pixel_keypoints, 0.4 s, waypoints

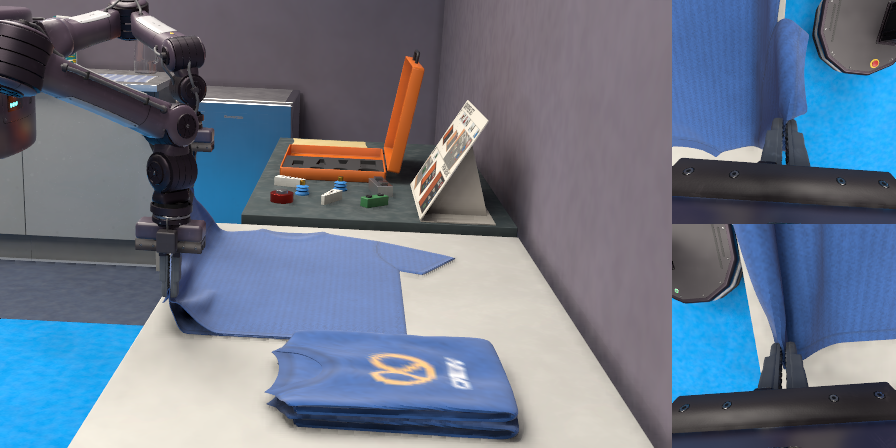R -284 112 1542, -6 96 26, 100 7 0, 4. L -331 -94 2010, -4 97 25, -100 -4 1, 4. Base. Camera 1387, 4 -97 -26

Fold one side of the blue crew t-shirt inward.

R347488498333587498351589498 L373342496366421496379422496 B500500500
